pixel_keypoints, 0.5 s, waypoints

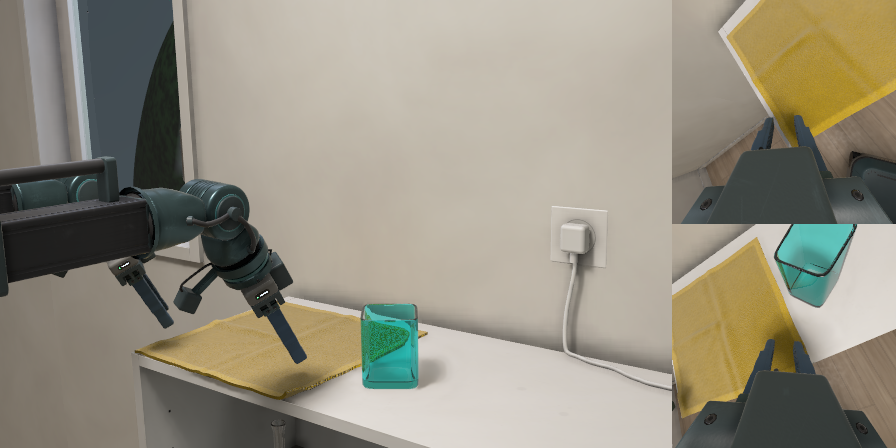R -57 159 1032, 35 74 57, 38 44 -81, 27. L -265 135 1197, 36 75 56, 37 44 -82, 30. Camera 1362, -3 -98 -19

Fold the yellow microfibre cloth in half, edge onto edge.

R449568544487640539482678543 L318532539351630541359599534
